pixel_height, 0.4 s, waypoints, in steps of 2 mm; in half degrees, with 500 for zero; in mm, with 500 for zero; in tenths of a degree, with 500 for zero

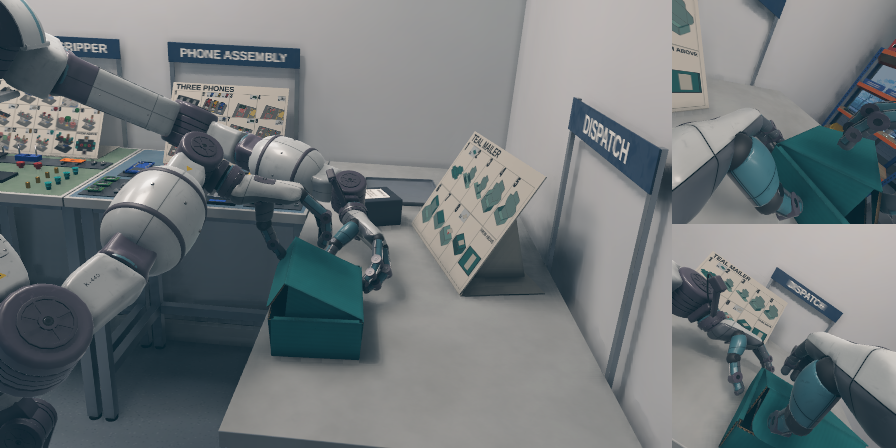R -50 461 1101, 39 92 -1, 92 -39 -2, 65, tips 21 15 153, 30 101 154, 6 100 154. L 40 543 1143, -45 53 -72, -85 0 53, 86, tips 21 -5 153, 30 -112 154, 6 -111 154. Base. Camera 1447, 1 36 93, 100 -4 0

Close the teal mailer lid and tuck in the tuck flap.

R305240495500501495483t501508500i500499500m500499500 L343272452500500500497t500500500i501508500m500500500 B500500500
